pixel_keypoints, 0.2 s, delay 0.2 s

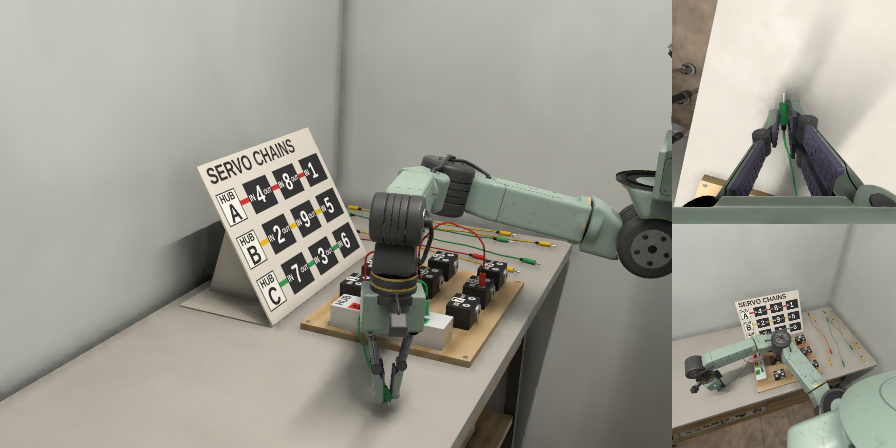R 72 227 1161, -4 95 31, -100 -3 -4, 10. Base. Camera 604, 3 -95 -30

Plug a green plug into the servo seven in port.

R564624497567739500550743494 B500500500
